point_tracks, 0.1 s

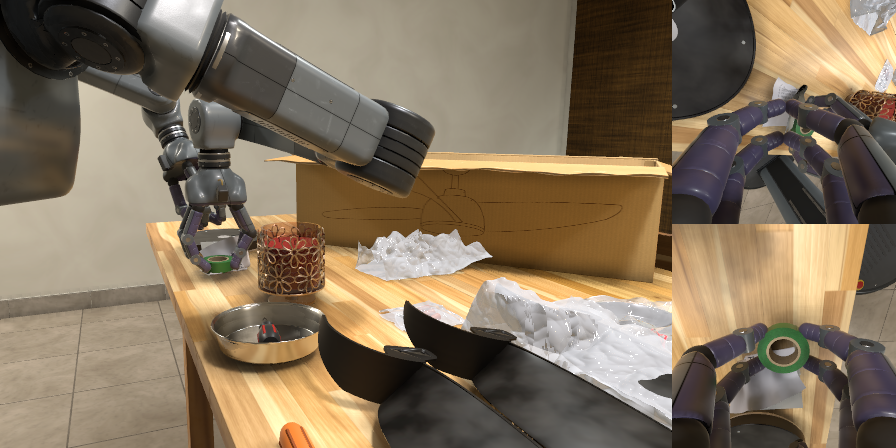R -227 69 1064, 0 98 18, -93 7 -37, 35, tips 23 -27 176, 22 27 175, -22 31 175, -22 -32 175. L -264 -12 1154, 43 89 -15, 60 -40 -69, 0, tips 22 9 176, 22 -7 176, -22 -8 176, -22 8 176. Camera 296, 0 -98 -18
0: (214.8, 197.2, 1.042)
1: (231.3, 257.8, 1.074)
2: (202.6, 260.4, 1.054)
3: (0.023, -0.027, 0.176)
4: (0.022, 0.027, 0.175)
5: (-0.022, 0.031, 0.175)
6: (-0.022, -0.032, 0.175)
10: (185.8, 167.0, 1.171)
11: (210.4, 215.5, 1.147)
12: (206.2, 219.4, 1.160)
13: (0.022, 0.009, 0.176)
14: (0.022, -0.007, 0.176)
15: (-0.022, -0.008, 0.176)
16: (-0.022, 0.008, 0.176)

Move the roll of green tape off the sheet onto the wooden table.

0: (215.5, 201.9, 1.043)
1: (228.1, 262.6, 1.072)
2: (207.5, 264.5, 1.058)
3: (0.022, -0.014, 0.171)
4: (0.022, 0.007, 0.169)
5: (-0.022, 0.009, 0.169)
6: (-0.022, -0.010, 0.169)
10: (186.0, 167.0, 1.171)
11: (210.6, 215.5, 1.146)
12: (206.3, 219.5, 1.160)
13: (0.022, 0.007, 0.175)
14: (0.022, -0.002, 0.174)
15: (-0.022, -0.005, 0.174)
16: (-0.022, 0.005, 0.174)
